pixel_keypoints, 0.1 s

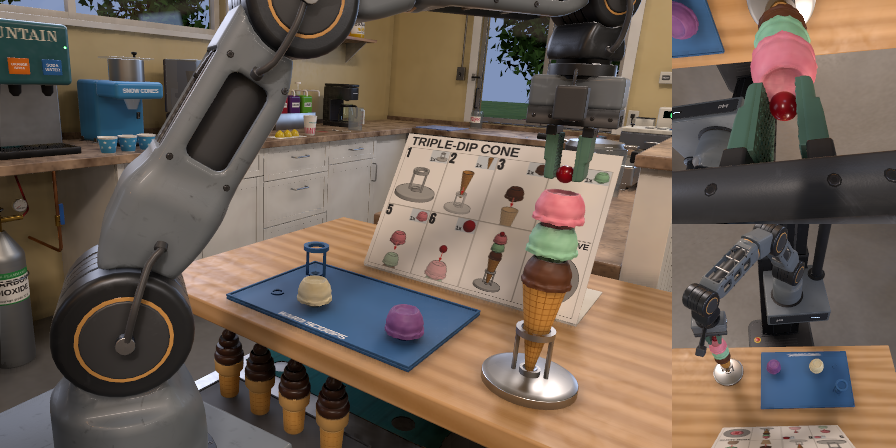R 269 -65 621, -4 96 26, 84 18 -51, 20. Base. Camera 374, 4 -96 -26

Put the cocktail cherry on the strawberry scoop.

R744259501712415499744420503 B500500500
